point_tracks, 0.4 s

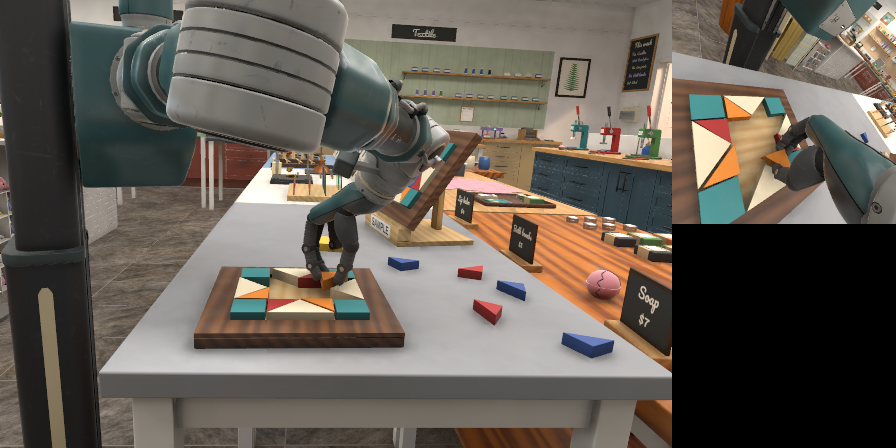R -8 69 679, -5 97 22, -76 -18 62, 18, tips 15 31 124, 24 64 125, 7 65 125, -10 42 56, -22 42 51. Base. Camera 261, 5 -97 -22
0: (333.8, 188.3, 0.653)
1: (339.8, 275.0, 0.668)
2: (319.7, 268.5, 0.691)
3: (0.015, 0.031, 0.124)
4: (0.024, 0.064, 0.125)
5: (0.007, 0.065, 0.125)
6: (-0.010, 0.042, 0.056)
7: (-0.022, 0.042, 0.051)
base: (0.000, 0.000, 0.000)

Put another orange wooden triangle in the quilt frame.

0: (339.9, 188.1, 0.660)
1: (341.7, 272.7, 0.679)
2: (329.5, 268.8, 0.693)
3: (0.016, 0.040, 0.121)
4: (0.023, 0.059, 0.124)
5: (0.007, 0.060, 0.124)
6: (-0.011, 0.042, 0.056)
